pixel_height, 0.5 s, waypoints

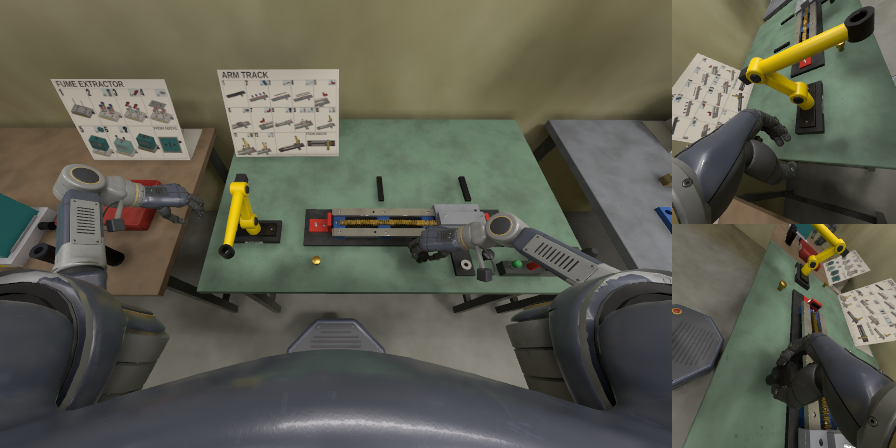R 263 678 250, 0 100 0, -96 0 28, 28, tips 15 25 124, 24 68 125, 7 69 125, -9 39 59, -21 40 54. L -428 612 346, -1 100 0, -87 -1 -50, 32, tips 15 -23 125, 23 -70 125, 6 -70 126, -10 -40 66, -21 -39 59. Base. Head 0 62. Camera 745, 0 88 47, 100 0 0

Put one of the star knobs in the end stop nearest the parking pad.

R423254076500501500485t503526491i498486496m499488495r499501498l500501499 L189216134500500500501t500500500i500500500m500500500r500500500l500500500 B500500500 E500500
